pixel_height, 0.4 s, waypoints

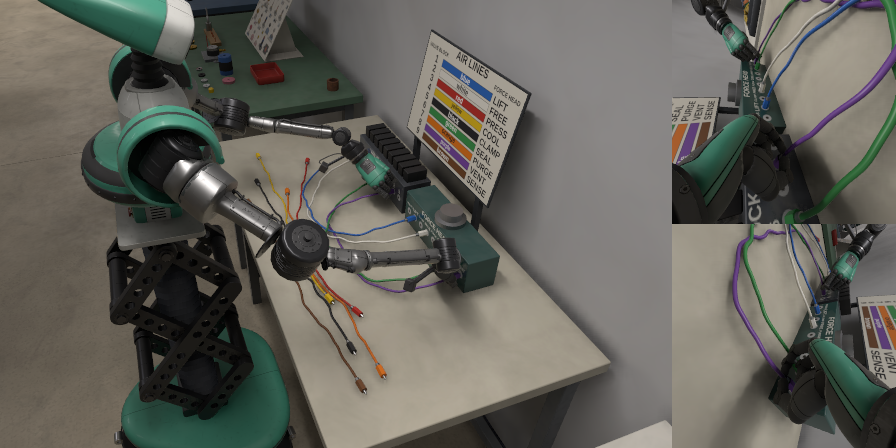R 281 946 998, 50 86 12, -35 8 93, 0, tips 19 37 106, 22 54 108, 7 45 63, -10 43 56, -22 42 51. L 147 942 1373, 52 83 22, -41 1 91, 0, tips 16 -36 107, 19 -55 110, 7 -45 63, -10 -43 56, -22 -41 51. Base. Camera 982, 0 61 79, 100 0 0

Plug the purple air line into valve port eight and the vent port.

R455277041502500496500t500508496i499492495m500500500r499501500l500500500 L385193040500500500501t502492496i502510494m500500501r500500500l500500500 B500500500
